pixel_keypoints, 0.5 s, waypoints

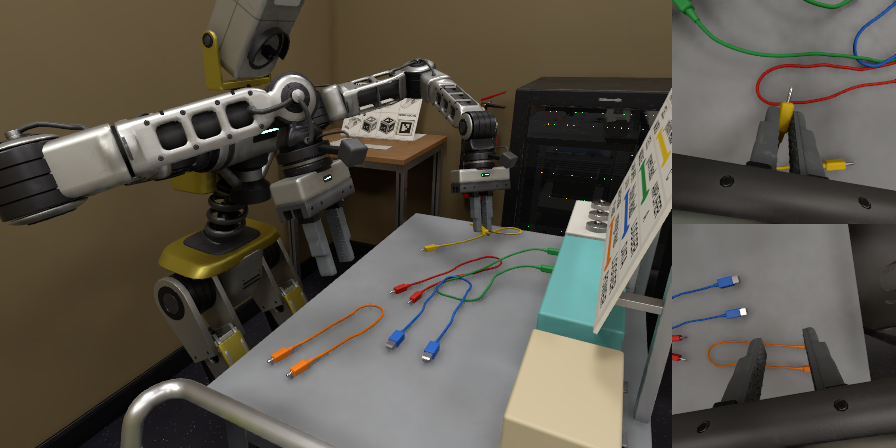R 0 46 605, 28 94 21, -51 33 -79, 36. L 309 4 975, 7 99 8, -98 9 -16, 11. Base. Camera 1292, -3 -93 -37

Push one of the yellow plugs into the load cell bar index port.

R473420500510540500488564500 L656419505660504507667501511 B500500500
